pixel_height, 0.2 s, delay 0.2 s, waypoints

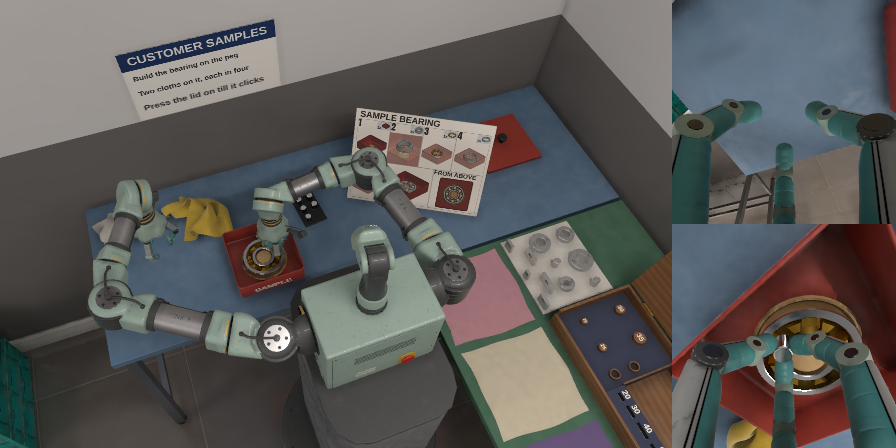R -171 1498 876, 0 100 0, -75 0 -66, 13, tips 0 -15 146, 12 7 145, -13 7 145. L -484 1394 815, 0 100 0, 89 0 46, 45, tips 0 30 147, 27 -15 146, -26 -15 147. Base. Camera 1560, 0 84 54, 100 -1 0

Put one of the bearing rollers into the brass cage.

R275246056500500499487t500505498i493496497m507495496 L157245165500500500499t500500500i500500500m500500500 B500500500
